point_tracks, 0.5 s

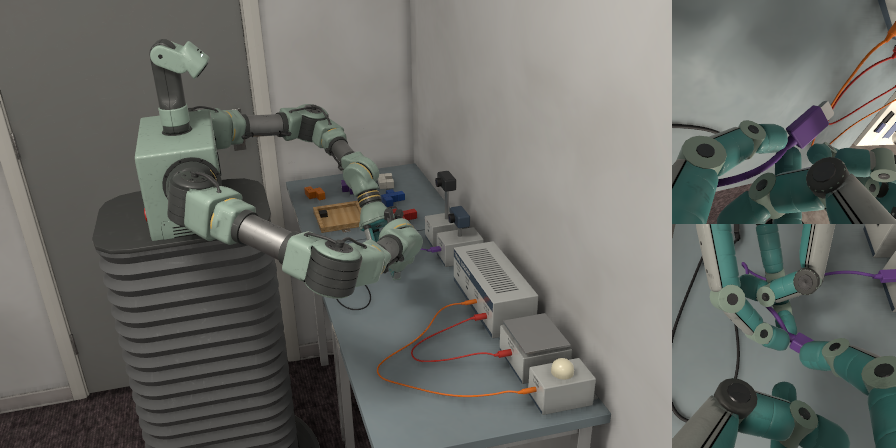R 137 88 1800, -1 22 97, 94 34 -7, 30, tips 0 28 102, 18 10 147, -18 10 147. L 136 89 1848, 29 93 -23, 89 -35 -30, 14, tips 0 -28 100, 9 -1 145, -8 -1 144. Base. Camera 1033, -7 -89 -46
0: (394.7, 249.5, 1.683)
1: (380.6, 255.0, 1.801)
2: (399.7, 262.0, 1.798)
3: (0.000, 0.028, 0.102)
4: (0.018, 0.010, 0.147)
5: (-0.018, 0.010, 0.147)
10: (373.7, 214.3, 1.875)
11: (394.1, 255.5, 1.843)
12: (382.0, 260.0, 1.853)
13: (0.000, -0.028, 0.100)
14: (0.009, -0.001, 0.145)
15: (-0.008, -0.001, 0.144)
base: (0.000, 0.000, 0.000)

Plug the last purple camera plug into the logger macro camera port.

0: (399.6, 259.7, 1.567)
1: (395.4, 273.7, 1.683)
2: (409.0, 289.3, 1.661)
4: (0.018, 0.010, 0.146)
10: (392.2, 226.4, 1.804)
11: (419.7, 262.4, 1.834)
12: (412.9, 266.3, 1.837)
14: (-0.003, 0.000, 0.139)
15: (0.005, 0.001, 0.137)
